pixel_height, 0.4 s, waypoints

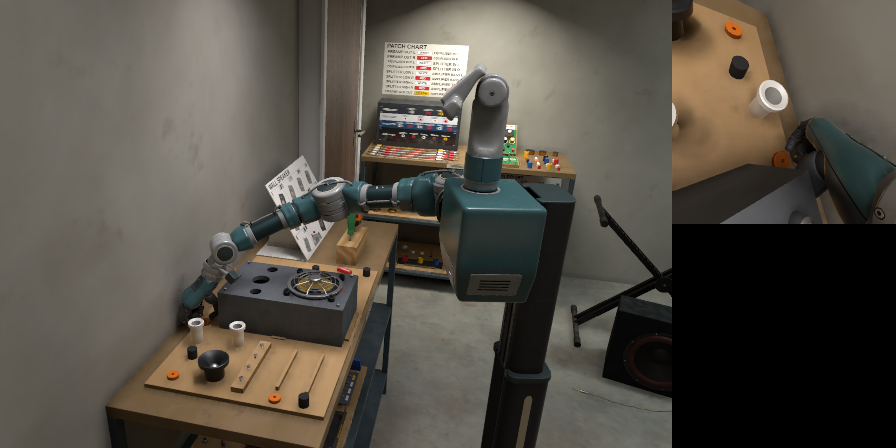R -342 823 1298, 13 98 17, -86 19 -48, 17, tips 17 25 106, 17 70 107, 6 44 74, -10 40 66, -22 39 60. Base. Camera 836, 1 37 93, 100 -2 0

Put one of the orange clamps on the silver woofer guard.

R205322008501500499495t500504500i500495501m500500500r500500500l500500500 B500500500
